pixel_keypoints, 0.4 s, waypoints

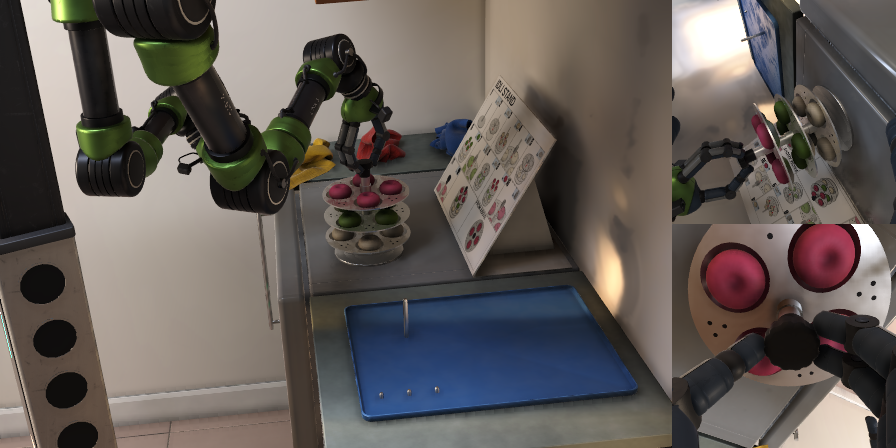R 58 -123 1807, 7 90 43, -77 32 -55, 28, tips 0 -19 145, 12 26 147, -12 25 146. L -193 -84 1902, 59 60 -54, 15 58 80, 126, tips 0 75 145, 12 -74 147, -12 -74 147. Base. Camera 1704, -7 -90 -42

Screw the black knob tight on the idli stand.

R525317499535402496521407503t500504498i500494498m500495499 L376389500414469500398404500 B500500500
